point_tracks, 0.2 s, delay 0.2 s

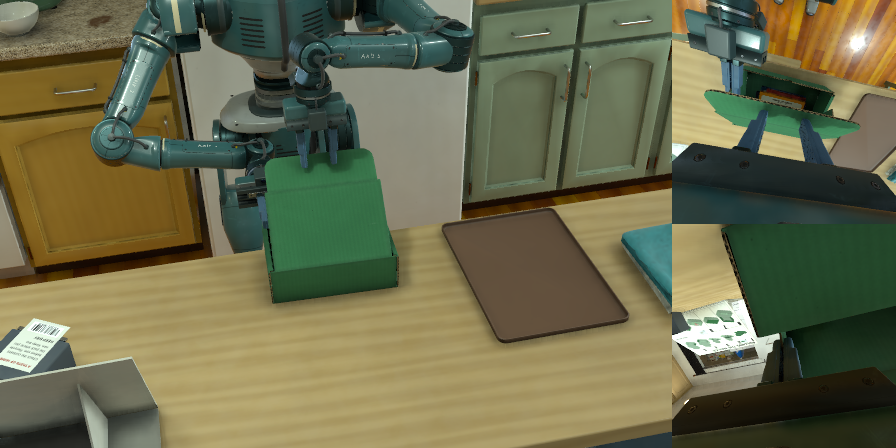R -130 -7 1659, 15 65 -74, 99 -14 8, 2. L -33 -124 1624, 6 86 51, 98 -14 11, 45. Base. Camera 1938, -4 -81 -59
0: (262.2, 181.2, 1.748)
1: (261.9, 220.3, 1.658)
2: (273.3, 218.7, 1.660)
10: (312.6, 98.4, 1.562)
11: (334.5, 155.2, 1.627)
12: (300.5, 159.7, 1.620)
base: (0.000, 0.000, 0.000)

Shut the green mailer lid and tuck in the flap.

0: (262.1, 180.9, 1.747)
1: (261.8, 220.5, 1.658)
2: (273.6, 218.8, 1.660)
10: (312.3, 108.9, 1.605)
11: (334.5, 166.8, 1.657)
12: (301.1, 171.1, 1.650)
